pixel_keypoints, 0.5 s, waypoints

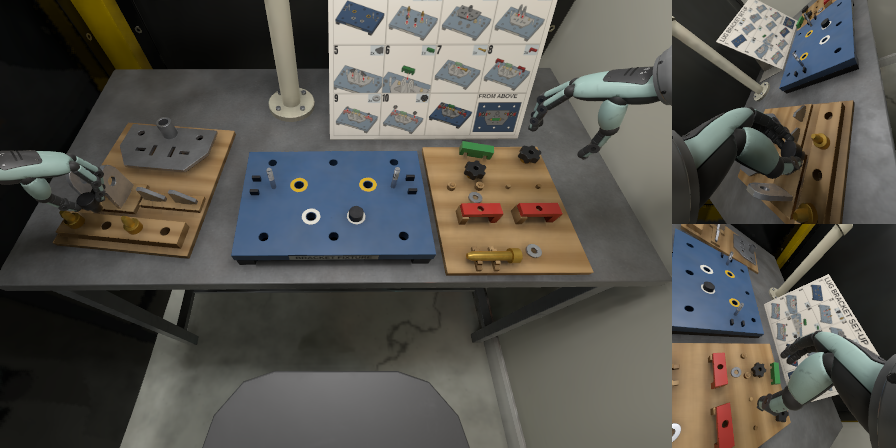R 315 -123 435, 1 50 86, -64 -66 39, 60, tips 13 3 104, 18 76 105, 3 76 105. L -388 -38 480, -1 50 87, -70 62 -36, 20, tips 13 -23 104, 20 -55 105, 5 -55 105. Base. Head 0 50. Camera 509, 0 -50 -87

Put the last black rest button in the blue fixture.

R792244501748392503698347499t500500500i500500500m500500500 L307347449343449465358435455t501490498i499506499m500504498 B500500500
